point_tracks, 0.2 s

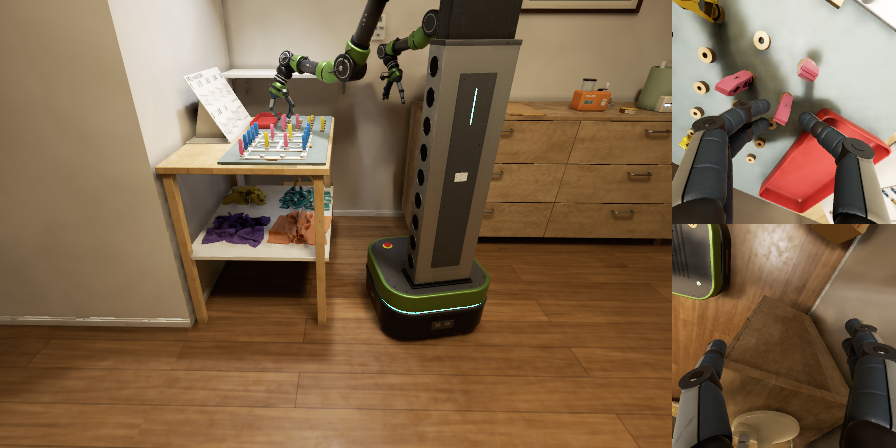R 306 -659 1881, 6 86 51, -50 -41 76, 126, tips 0 -75 146, 12 74 147, -12 74 147. L -247 -508 1677, 10 86 51, -92 27 -27, 31, tips 0 25 145, 12 -23 146, -12 -24 146. Base. Camera 1188, 0 -88 -48
0: (393.7, 73.5, 1.820)
1: (402.0, 100.0, 1.825)
2: (384.7, 95.9, 1.936)
3: (0.000, -0.075, 0.146)
4: (0.012, 0.074, 0.147)
5: (-0.012, 0.074, 0.147)
10: (277.8, 88.2, 1.617)
11: (277.2, 116.0, 1.670)
12: (287.7, 113.9, 1.684)
13: (0.000, 0.025, 0.145)
14: (0.012, -0.023, 0.146)
15: (-0.012, -0.024, 0.146)
base: (0.000, 0.000, 0.000)

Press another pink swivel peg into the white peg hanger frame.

0: (393.8, 73.5, 1.820)
1: (402.1, 100.0, 1.825)
2: (384.7, 95.9, 1.936)
10: (278.0, 89.4, 1.619)
11: (277.4, 117.1, 1.672)
12: (287.9, 115.1, 1.687)
15: (-0.012, -0.024, 0.147)
